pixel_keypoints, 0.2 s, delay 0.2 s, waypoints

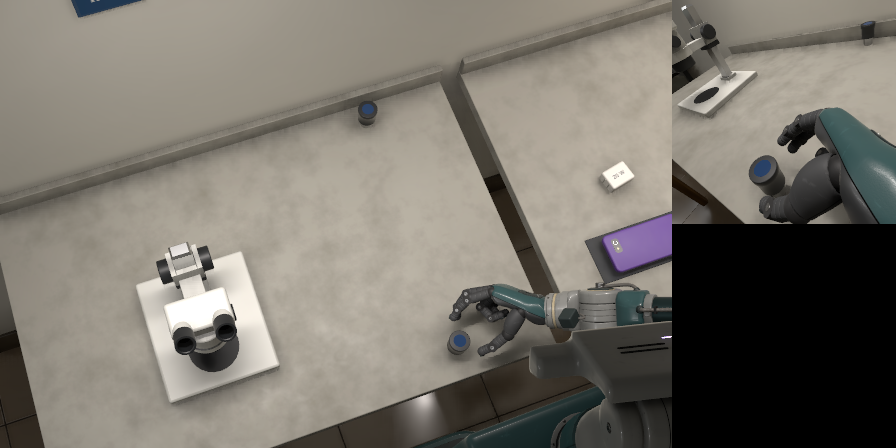R 234 186 1556, -69 64 35, -58 -77 26, 59, tips 15 10 125, 23 84 126, 6 84 126, -10 40 66, -21 39 60. Base. Camera 2373, 3 -35 -94

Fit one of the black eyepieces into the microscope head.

R677606504638695505612644505t500500500i500500500m500500500r500500500l499500500 B500500500
